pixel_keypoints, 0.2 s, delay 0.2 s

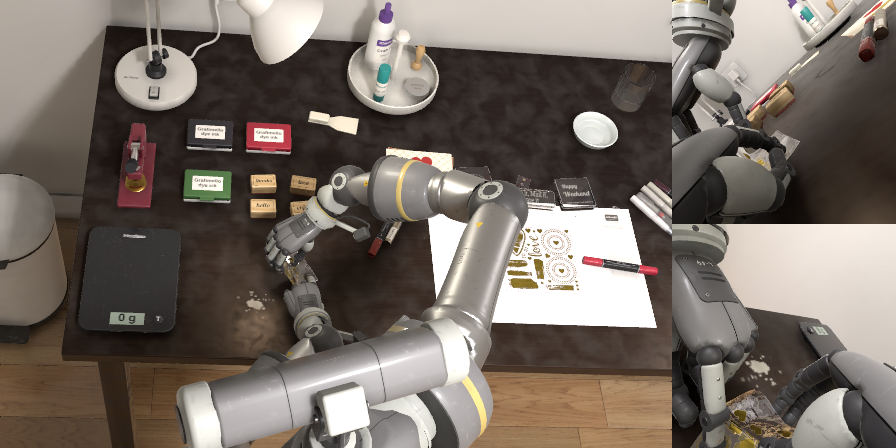R -91 76 1838, -24 60 76, -82 29 -49, 17, tips 13 25 104, 18 54 105, 3 54 105, -11 55 102, -23 57 92. L -58 152 1849, -18 23 96, 15 97 -21, 0, tips 27 -65 80, 24 -92 102, 5 -33 54, -8 -32 50, -18 -32 46. Camera 2360, 12 -56 -82

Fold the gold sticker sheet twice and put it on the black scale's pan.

R467510497463561498445575495t500499500i500502500m500502500r500502500l501502500 L479603501469627501468612501t500500500i500504502m499500500r500500500l500501501
